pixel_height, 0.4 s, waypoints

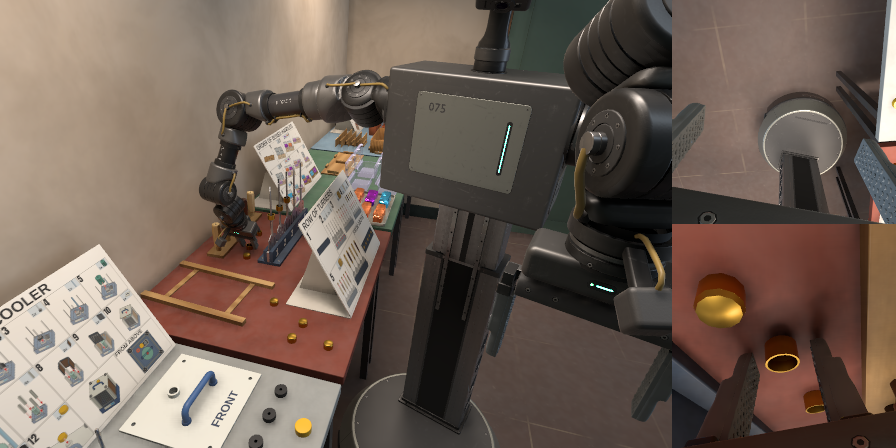R -277 728 1195, 15 88 45, -95 0 31, 39. L 215 281 260, 0 100 0, -83 0 56, 110. Camera 747, 2 47 88, 100 -3 0

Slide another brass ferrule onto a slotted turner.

R248243018500500500461 L562368465
